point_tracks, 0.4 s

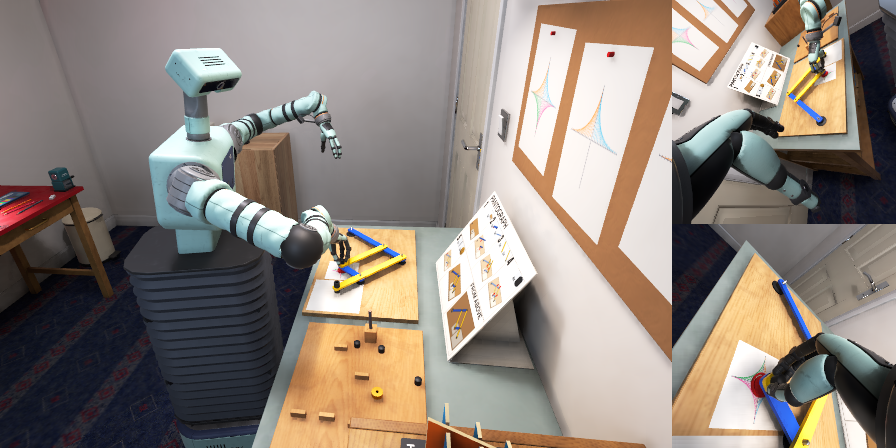R 16 114 1242, 15 91 38, 58 -39 72, 11, tips 12 27 104, 18 49 105, 3 51 106. L -24 -276 1522, 5 88 47, -57 -36 74, 81, tips 13 10 103, 18 -89 104, 3 -90 105. Base. Camera 734, -5 -88 -46
0: (334.4, 224.4, 1.197)
1: (337.1, 261.1, 1.231)
2: (342.6, 256.8, 1.253)
3: (0.012, 0.027, 0.104)
4: (0.018, 0.049, 0.105)
5: (0.003, 0.051, 0.106)
10: (327.1, 121.1, 1.466)
11: (321.8, 149.2, 1.559)
12: (336.2, 155.1, 1.484)
13: (0.013, 0.010, 0.103)
14: (0.018, -0.089, 0.104)
15: (0.003, -0.090, 0.105)
base: (0.000, 0.000, 0.000)

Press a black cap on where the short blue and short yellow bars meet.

0: (334.4, 224.4, 1.197)
1: (336.2, 261.9, 1.227)
2: (343.6, 256.0, 1.257)
3: (0.012, 0.023, 0.104)
4: (0.018, 0.056, 0.105)
5: (0.003, 0.057, 0.106)
10: (327.1, 121.1, 1.466)
11: (321.8, 149.2, 1.559)
12: (336.2, 155.1, 1.485)
